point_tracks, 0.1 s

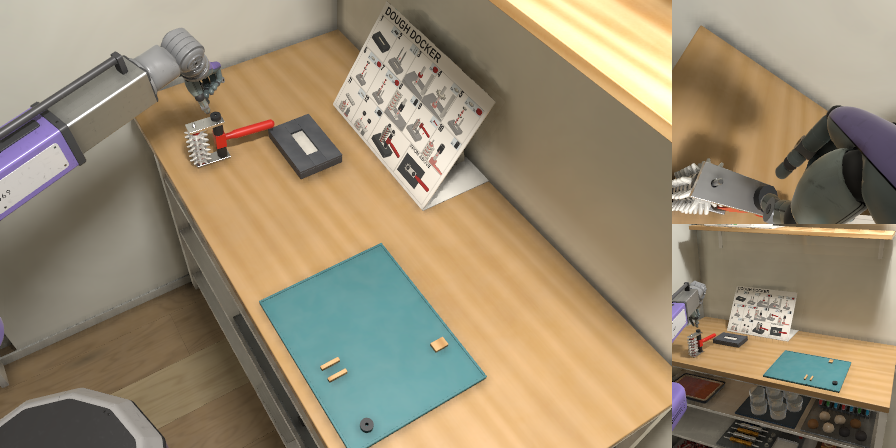R -294 -273 1510, 17 69 71, -14 -69 71, 4, tips 16 31 122, 16 64 122, 6 37 87, -8 31 78, -18 33 70. Base. Camera 1172, 0 -63 -78
0: (188.2, 57.1, 1.425)
1: (205.5, 105.7, 1.502)
2: (205.4, 99.7, 1.519)
3: (0.016, 0.031, 0.122)
4: (0.016, 0.064, 0.122)
5: (0.006, 0.037, 0.087)
6: (-0.008, 0.031, 0.078)
7: (-0.018, 0.033, 0.070)
base: (0.000, 0.000, 0.000)

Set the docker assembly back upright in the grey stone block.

0: (191.3, 59.4, 1.420)
1: (206.2, 107.1, 1.501)
2: (204.8, 100.9, 1.517)
7: (-0.018, 0.032, 0.070)
